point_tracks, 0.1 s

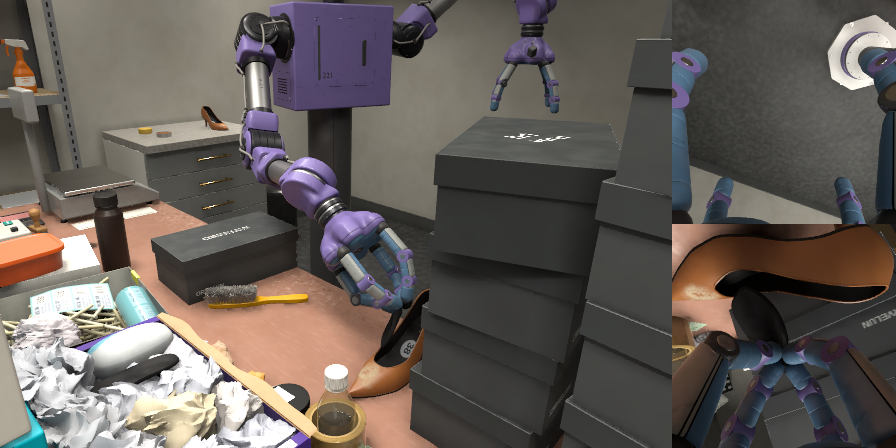R 106 127 811, 59 75 -32, 62 -66 -41, 11, tips 0 -17 175, 12 -1 175, 2 14 174, -11 -3 174. L 544 -352 1402, 0 94 35, -89 16 -43, 195, tips 0 110 179, 110 0 179, 0 -110 179, -110 0 179. Camera 1297, 0 -94 -35
0: (355.4, 244.4, 0.849)
1: (391.9, 304.0, 0.817)
2: (404.2, 293.1, 0.804)
3: (0.000, -0.017, 0.175)
4: (0.012, -0.001, 0.175)
5: (0.002, 0.014, 0.174)
6: (-0.011, -0.003, 0.174)
10: (527.5, 58.8, 1.360)
11: (494.3, 104.3, 1.355)
12: (547.4, 100.5, 1.449)
13: (0.000, 0.110, 0.179)
14: (0.110, 0.000, 0.179)
15: (0.000, -0.110, 0.179)
16: (-0.110, 0.000, 0.179)

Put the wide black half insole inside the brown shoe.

0: (354.9, 253.5, 0.852)
1: (394.8, 310.3, 0.817)
2: (402.3, 303.2, 0.808)
3: (0.000, -0.006, 0.168)
4: (-0.008, 0.000, 0.161)
5: (0.000, -0.005, 0.162)
6: (0.008, 0.000, 0.162)
